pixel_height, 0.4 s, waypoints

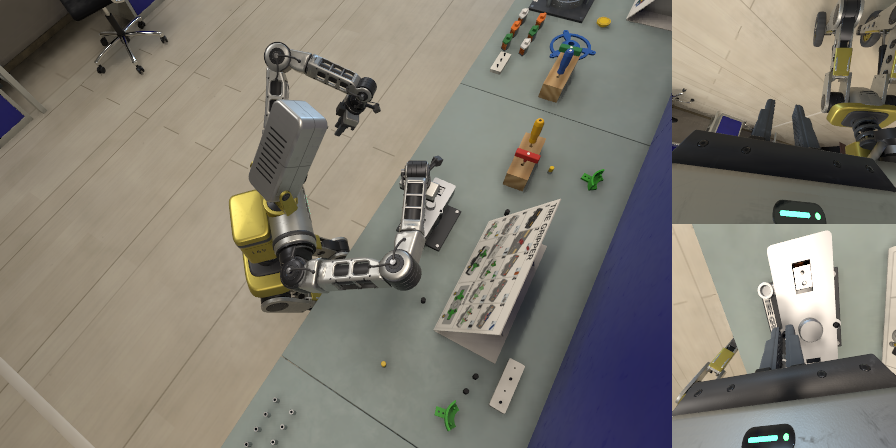R 116 1188 710, 11 98 18, 85 0 -52, 7. L -148 1172 1007, -52 85 2, -4 0 -100, 26. Base. Camera 1316, -12 88 47, 99 13 0

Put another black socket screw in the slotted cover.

R420197125499500500493 L338128144 B500500500
